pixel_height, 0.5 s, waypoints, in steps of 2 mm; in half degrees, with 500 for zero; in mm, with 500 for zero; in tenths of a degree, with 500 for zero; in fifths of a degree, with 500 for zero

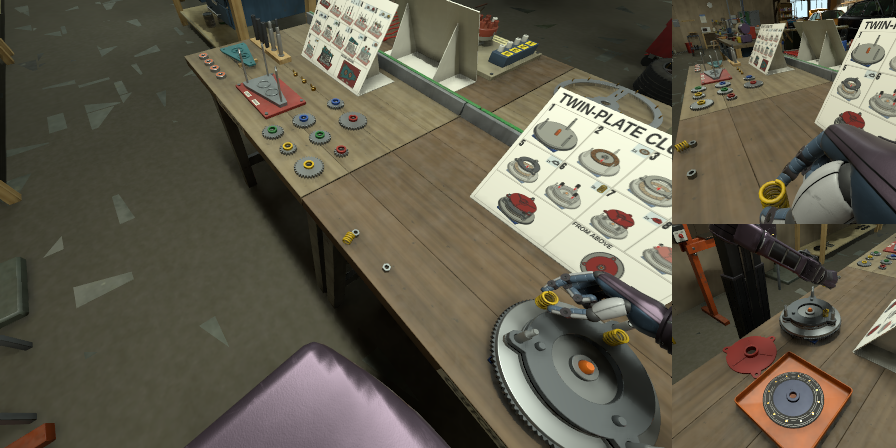R 347 427 152, -70 71 11, 16 0 99, 9, tips 12 25 104, 13 56 105, 6 37 54, -8 35 48, -18 34 44. Base. Head 50 55. Camera 1431, 0 82 58, 100 0 0

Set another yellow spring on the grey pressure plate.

R566328498501512509491t502506498i501493498m500500500r500500500l500499500 B500500500
